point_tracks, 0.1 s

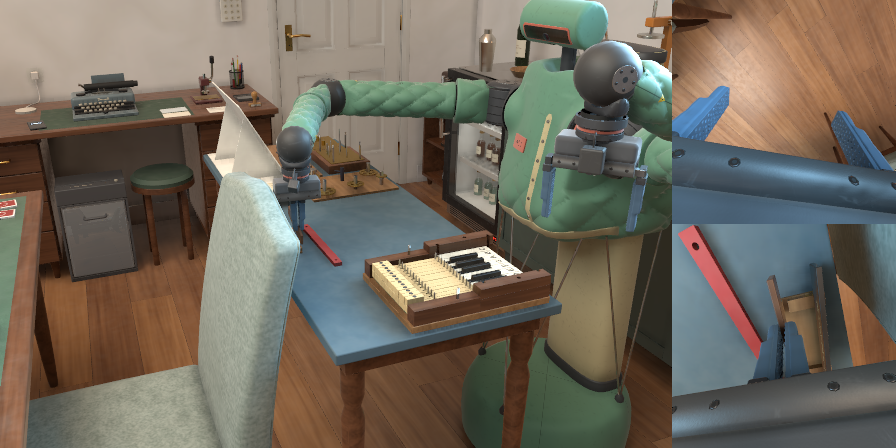R -94 2 1694, 2 92 39, -98 10 -19, 5. L 375 -14 1011, 2 92 39, 87 18 -46, 110. Camera 1557, -2 -92 -39
0: (295.2, 178.3, 1.647)
1: (302.1, 223.2, 1.697)
2: (292.3, 224.3, 1.692)
10: (597.8, 135.6, 0.964)
11: (633.7, 221.6, 0.981)
12: (542.9, 206.5, 1.040)

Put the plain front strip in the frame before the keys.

0: (306.7, 164.6, 1.622)
1: (311.7, 210.9, 1.670)
2: (303.7, 211.6, 1.666)
10: (598.4, 135.5, 0.964)
11: (634.3, 221.5, 0.981)
12: (543.4, 206.4, 1.040)
